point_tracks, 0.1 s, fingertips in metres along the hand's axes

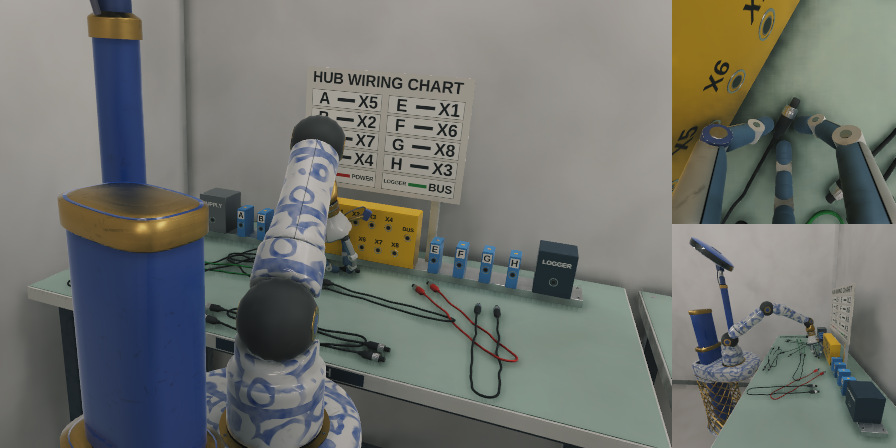R 18 104 1397, 24 87 43, -31 49 -82, 25, tips 0 -21 146, 18 10 147, -16 9 145. Base. Camera 545, 6 -95 -31
0: (330.3, 222.9, 1.346)
1: (344.8, 260.0, 1.416)
2: (339.4, 269.8, 1.379)
3 thumb: (0.000, -0.021, 0.146)
4 index: (0.018, 0.010, 0.147)
5 middle: (-0.016, 0.009, 0.145)
base: (0.000, 0.000, 0.000)

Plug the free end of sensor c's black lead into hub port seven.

0: (330.2, 225.9, 1.343)
1: (344.7, 262.3, 1.413)
2: (340.1, 271.3, 1.383)
3 thumb: (0.000, -0.016, 0.146)
4 index: (0.014, 0.008, 0.147)
5 middle: (-0.015, 0.009, 0.147)
